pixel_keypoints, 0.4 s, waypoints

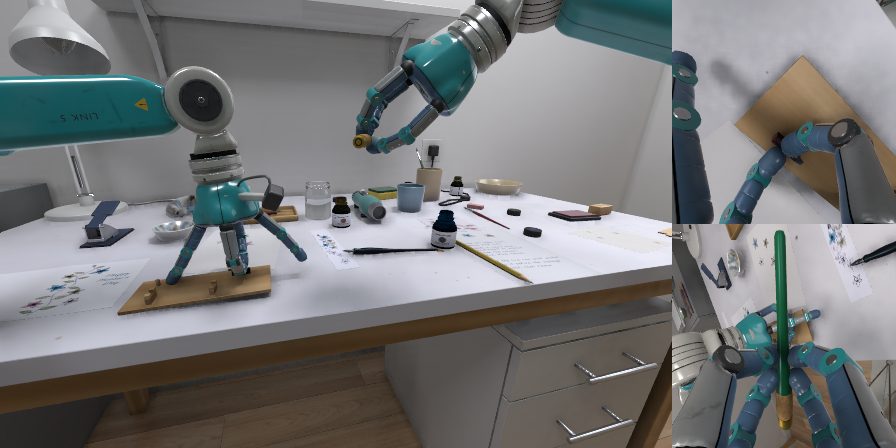R 45 -107 342, -71 59 39, 27 73 -62, 12, tips 0 -13 123, 12 0 123, 0 13 123, -13 0 123. L -130 63 385, 12 94 32, 23 29 -93, 2, tips 0 7 112, 83 0 118, 0 -8 113, -90 0 114. Base. Head 6 17. Camera 941, 0 -96 -29

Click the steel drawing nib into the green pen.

R619253501532364490537377513t500511494i485502491m499483491r517502490 L383425488406556496407549486t500495496i496500502m500508495r503500502 B500500500 E500500
